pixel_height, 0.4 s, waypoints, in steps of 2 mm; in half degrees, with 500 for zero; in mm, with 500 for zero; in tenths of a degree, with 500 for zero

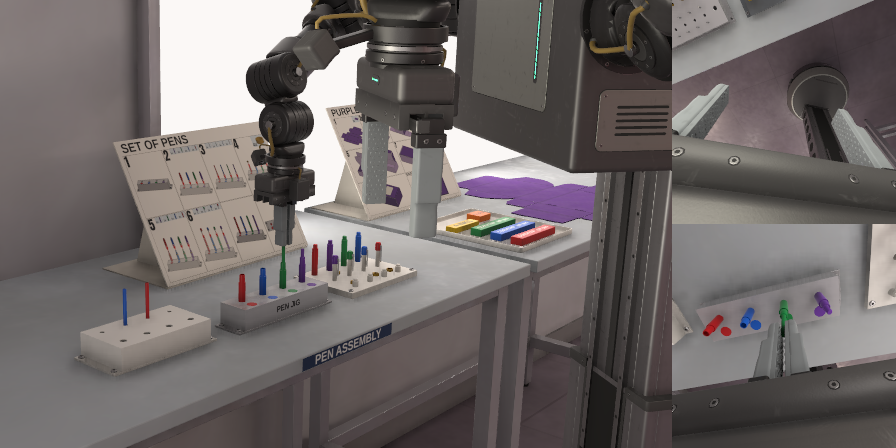R -78 470 1734, 0 100 1, 64 -1 77, 5. L 58 194 836, 0 100 0, -29 0 96, 110. Base. Camera 1465, 1 25 97, 100 -3 0

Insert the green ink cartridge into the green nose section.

R282252484500500500495 L396204635 B500500500
